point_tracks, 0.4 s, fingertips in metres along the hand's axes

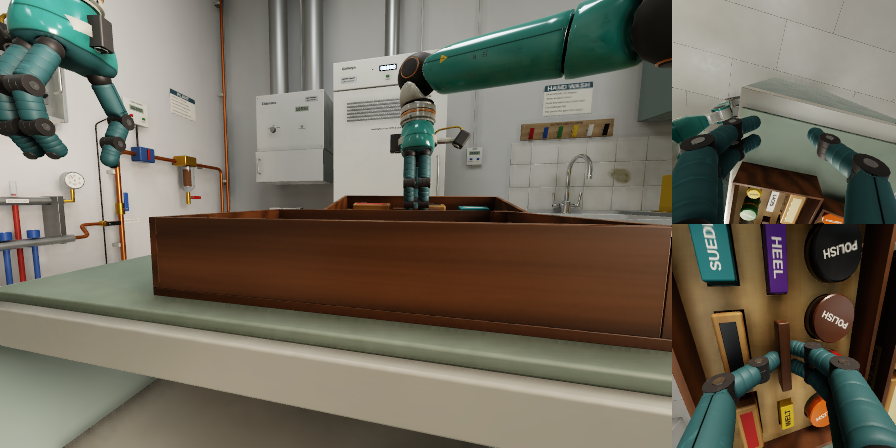R 140 -27 450, -3 100 -1, -28 -2 -96, 6, tips 0 -12 144, 12 11 147, -12 11 147. L -282 -83 283, 0 100 9, 5 -9 99, 51, tips 0 35 146, 12 -33 147, -12 -33 147. Base. Camera 938, 0 -100 -9
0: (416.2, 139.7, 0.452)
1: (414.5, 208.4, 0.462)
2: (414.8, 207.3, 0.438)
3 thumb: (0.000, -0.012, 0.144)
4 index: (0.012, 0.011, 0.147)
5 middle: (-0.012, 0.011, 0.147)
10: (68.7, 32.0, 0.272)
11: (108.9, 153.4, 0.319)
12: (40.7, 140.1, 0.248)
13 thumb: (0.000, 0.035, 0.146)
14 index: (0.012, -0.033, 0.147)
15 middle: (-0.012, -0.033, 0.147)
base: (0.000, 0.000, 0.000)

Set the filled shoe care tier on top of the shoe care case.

0: (416.5, 135.9, 0.452)
1: (414.8, 204.4, 0.458)
2: (415.0, 203.2, 0.439)
3 thumb: (0.000, 0.012, 0.131)
4 index: (0.012, -0.012, 0.135)
5 middle: (-0.012, -0.012, 0.135)
10: (68.1, 31.4, 0.272)
11: (108.7, 153.2, 0.318)
12: (39.8, 139.7, 0.247)
14 index: (0.012, -0.034, 0.147)
15 middle: (-0.012, -0.034, 0.147)
